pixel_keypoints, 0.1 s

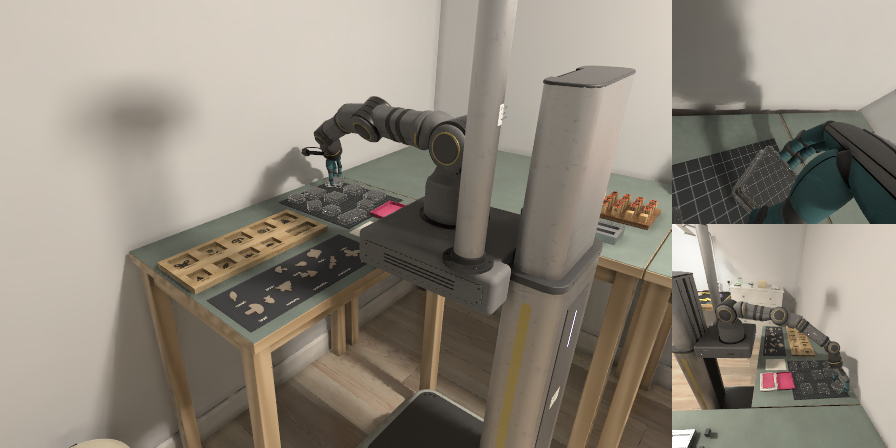R -6 -155 1590, 4 89 45, 25 -44 86, 52, tips 13 7 105, 18 70 105, 3 71 105. Base. Camera 584, -2 -90 -44

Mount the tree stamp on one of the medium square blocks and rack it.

R494371468494428473498419466t500511500i500492499m500495499 B500500500
